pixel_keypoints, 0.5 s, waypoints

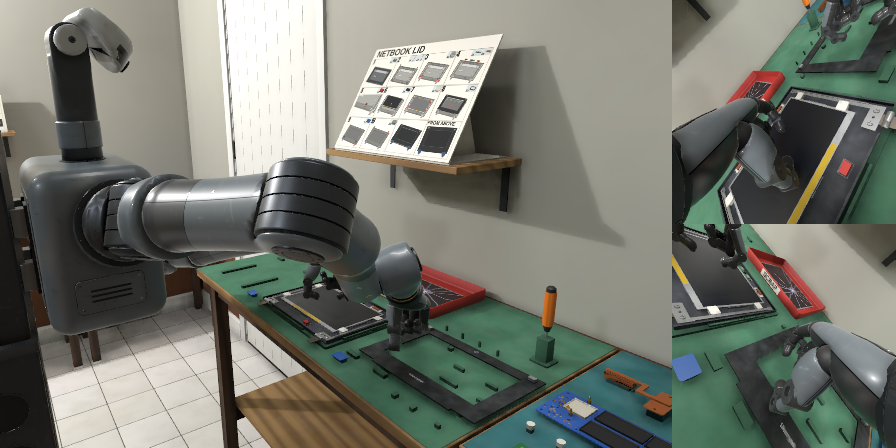R 128 228 964, -2 96 28, 45 -24 86, 23, tips 17 19 107, 26 74 109, 6 44 75, -13 40 67. L -18 176 1169, 3 97 23, -99 5 -10, 24, tips 17 -19 107, 26 -74 109, 6 -44 74, -13 -40 67. Base. Camera 502, -2 -97 -25

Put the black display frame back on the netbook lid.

R634614405630719398620697413t500499500i499500500m500500500r500500500 L535555425523631434544637410t500500501i500500500m500500500r500500500 B500500500
